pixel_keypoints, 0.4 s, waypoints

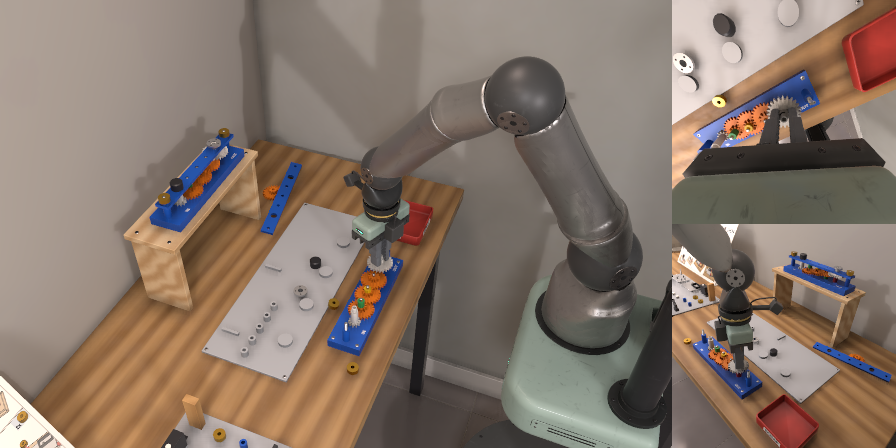R 87 65 1353, 2 73 68, 73 -48 49, 13. Camera 1025, -2 -74 -67

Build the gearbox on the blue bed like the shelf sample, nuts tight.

R545485505539555506546548502
